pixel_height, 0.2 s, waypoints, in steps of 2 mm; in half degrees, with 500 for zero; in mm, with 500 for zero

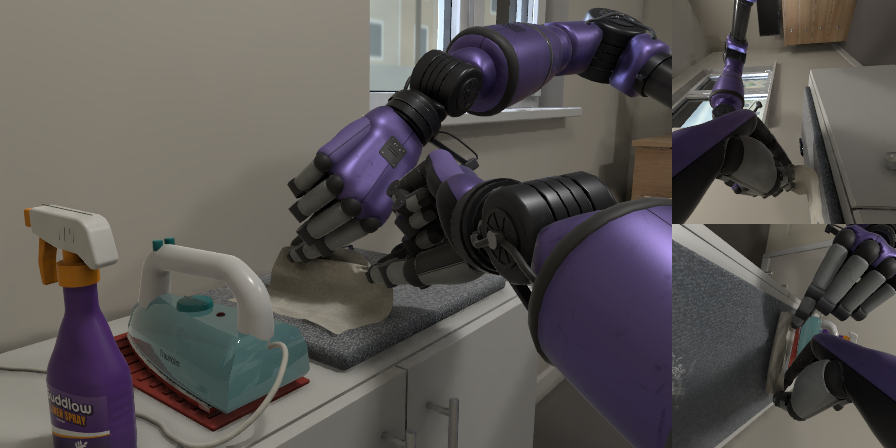R -55 220 905, -72 61 32, -17 28 -94, 0, tips 27 71 216, 29 95 218, 12 79 110, -18 76 98, -39 74 88. L 66 220 780, -66 48 58, -48 32 -81, 0, tips 26 -71 216, 29 -95 219, 12 -79 110, -18 -76 97, -39 -74 89. Camera 1112, 0 20 98, 100 1 0

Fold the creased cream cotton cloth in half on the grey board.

R296245447505500496500t502521493i504478491m500500500r500500500l501500500 L381266447505500496500t503476491i504524490m500500500r500500500l501500500
